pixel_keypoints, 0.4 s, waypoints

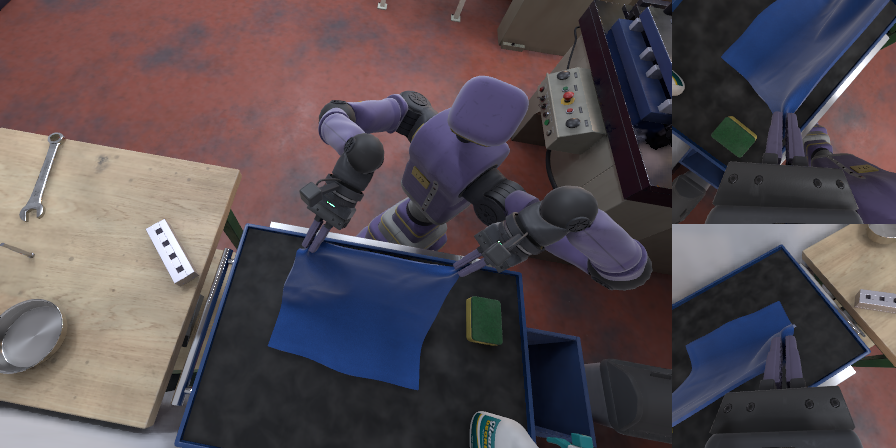R -43 34 545, -50 83 26, -81 -55 20, 4. L 224 76 541, -55 54 63, -42 -84 35, 4. Camera 769, 5 -41 -91

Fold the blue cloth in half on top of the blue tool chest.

R510433473479528471471518470 L697506465626555467633569470
